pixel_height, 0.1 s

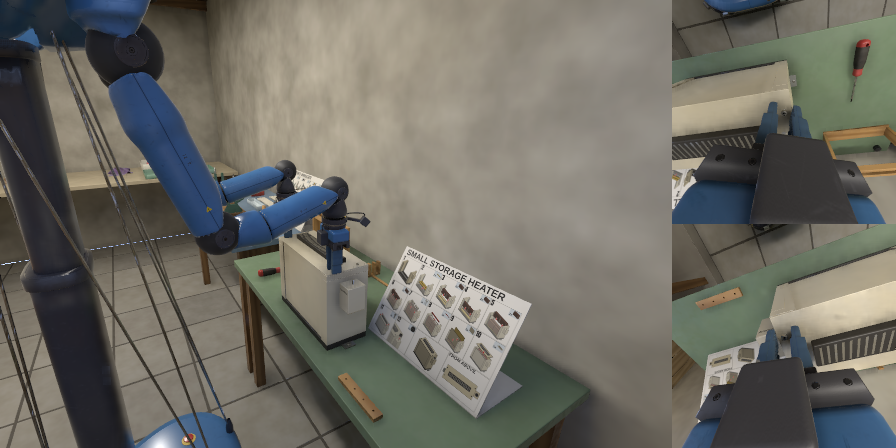R -3 440 911, 0 100 0, -41 0 91, 21. L -171 440 1190, 0 100 -1, -18 1 98, 20. Base. Camera 708, 0 32 95, 100 0 0

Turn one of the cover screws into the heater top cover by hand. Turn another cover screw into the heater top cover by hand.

R333266268500500500479 L287232268500500500480 B500500500
